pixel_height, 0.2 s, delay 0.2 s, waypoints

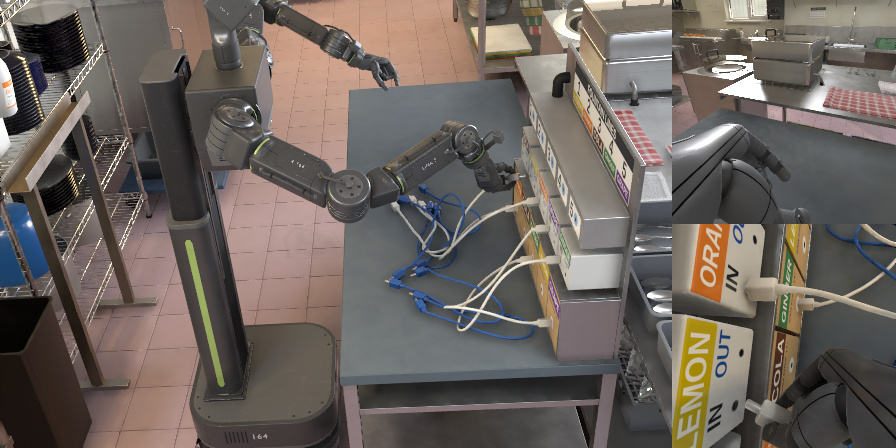R 335 986 1628, 72 38 58, -2 85 -53, 4, tips 13 27 104, 13 50 106, 6 38 53, -8 36 47, -18 35 43. L 76 950 2144, 41 76 -50, -78 0 -63, 17, tips 13 -19 104, 13 -60 105, 5 -37 62, -8 -34 56, -18 -33 50. Base. Camera 1178, -5 55 83, 100 9 0

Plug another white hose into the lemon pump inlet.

R512177192500500500496t504529487i506471485r500499500l501499501 L390084228t500500500i500501500m500500500r500500500l500500501 B500500500
